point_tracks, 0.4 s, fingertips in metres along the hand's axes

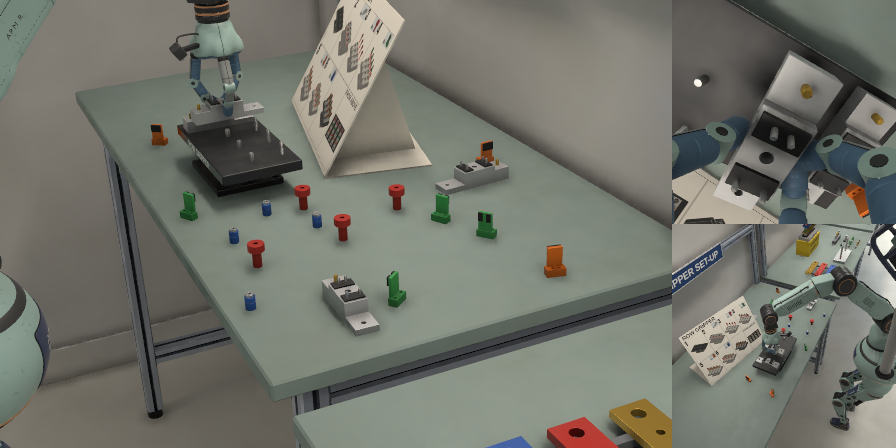R -201 -212 1871, 6 92 39, -37 -35 86, 22, tips 0 -33 146, 6 11 141, -4 11 142. Base. Camera 724, -6 -90 -43
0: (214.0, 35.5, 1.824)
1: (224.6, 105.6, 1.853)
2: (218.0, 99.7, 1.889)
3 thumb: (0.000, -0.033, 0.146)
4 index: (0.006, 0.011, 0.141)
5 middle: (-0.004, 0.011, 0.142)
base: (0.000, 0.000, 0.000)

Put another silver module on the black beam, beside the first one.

0: (214.1, 39.4, 1.826)
1: (223.4, 108.3, 1.862)
2: (219.2, 104.4, 1.886)
3 thumb: (0.000, 0.002, 0.129)
4 index: (-0.015, -0.009, 0.121)
5 middle: (0.019, -0.010, 0.119)
